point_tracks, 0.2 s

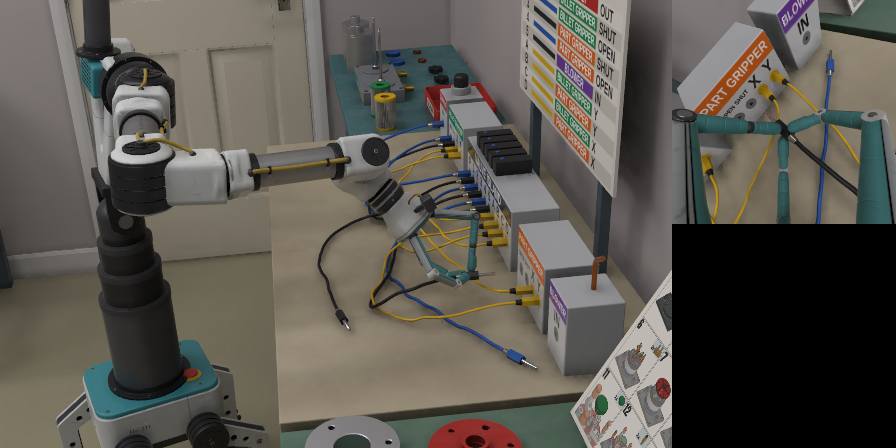R 243 103 1594, 72 68 9, -69 72 7, 12, tips 0 -11 166, 12 5 166, -12 6 165. Base. Camera 877, -6 -89 -45
0: (427.1, 235.4, 1.583)
1: (484.0, 276.8, 1.592)
2: (470.8, 290.2, 1.595)
3: (0.000, -0.011, 0.166)
4: (0.012, 0.005, 0.166)
5: (-0.012, 0.006, 0.165)
base: (0.000, 0.000, 0.000)

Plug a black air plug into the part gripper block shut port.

0: (437.4, 239.6, 1.602)
1: (493.6, 281.3, 1.605)
2: (486.0, 290.1, 1.604)
3: (0.000, -0.010, 0.166)
4: (-0.007, 0.002, 0.155)
5: (0.006, 0.002, 0.154)
